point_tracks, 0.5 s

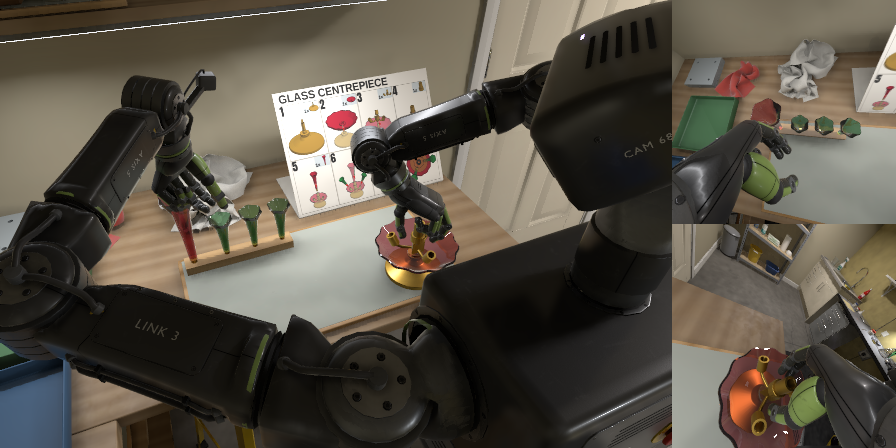R 163 18 898, 0 77 63, 100 4 -4, 44, tips 15 18 125, 24 76 125, 6 76 126, -10 40 66, -21 39 60. L -213 -37 782, 50 69 52, 72 0 -69, 31, tips 15 -24 124, 24 -70 125, 6 -70 125, -10 -41 66, -21 -39 59. Base. Camera 700, 0 -77 -63
0: (424.6, 182.1, 0.822)
1: (400.9, 231.6, 0.899)
2: (433.0, 232.8, 0.897)
3: (0.015, 0.018, 0.125)
4: (0.024, 0.076, 0.125)
5: (0.006, 0.076, 0.126)
6: (-0.010, 0.040, 0.066)
7: (-0.021, 0.039, 0.060)
10: (163.9, 148.1, 0.719)
11: (220.5, 201.2, 0.764)
12: (204.8, 202.3, 0.800)
13: (0.015, -0.024, 0.124)
14: (0.024, -0.070, 0.125)
15: (0.006, -0.070, 0.125)
16: (-0.010, -0.041, 0.066)
17: (-0.021, -0.039, 0.059)
base: (0.000, 0.000, 0.000)

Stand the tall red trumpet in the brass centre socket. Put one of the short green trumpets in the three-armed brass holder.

0: (426.2, 172.4, 0.808)
1: (408.2, 232.3, 0.865)
2: (428.5, 216.3, 0.903)
3: (0.015, 0.016, 0.125)
4: (0.024, 0.078, 0.125)
5: (0.006, 0.078, 0.126)
6: (-0.010, 0.040, 0.065)
10: (158.8, 130.1, 0.733)
11: (201.5, 196.0, 0.772)
12: (184.6, 185.5, 0.828)
13: (0.015, -0.011, 0.124)
14: (0.024, -0.083, 0.125)
15: (0.006, -0.082, 0.125)
17: (-0.022, -0.039, 0.058)
